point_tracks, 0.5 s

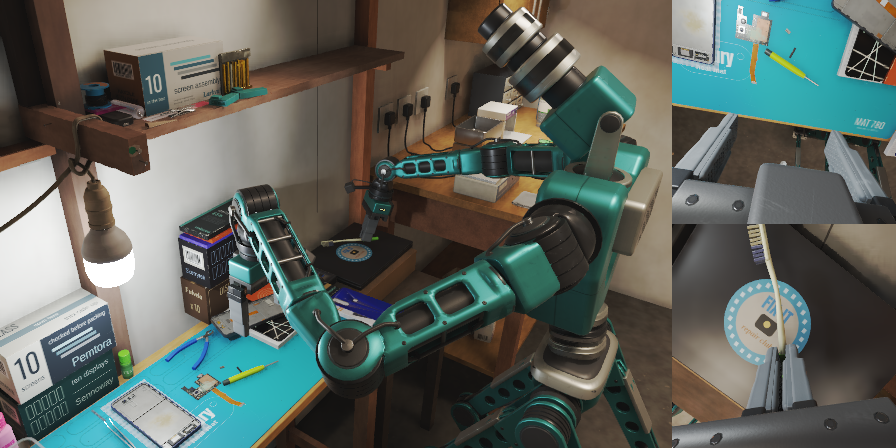R 86 34 1590, -27 88 40, -22 -46 86, 7. L -130 156 977, -2 89 46, 57 -37 73, 94. Camera 897, 2 -89 -46
0: (377.7, 197.1, 1.542)
1: (366.4, 237.0, 1.579)
2: (363.9, 232.5, 1.602)
10: (257.9, 252.9, 0.921)
11: (281.9, 296.5, 1.018)
12: (238.4, 328.2, 0.935)

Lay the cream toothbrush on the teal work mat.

0: (378.9, 184.6, 1.501)
1: (367.7, 225.9, 1.537)
2: (364.8, 221.8, 1.558)
10: (257.9, 252.8, 0.921)
11: (281.9, 296.5, 1.018)
12: (238.4, 328.2, 0.935)
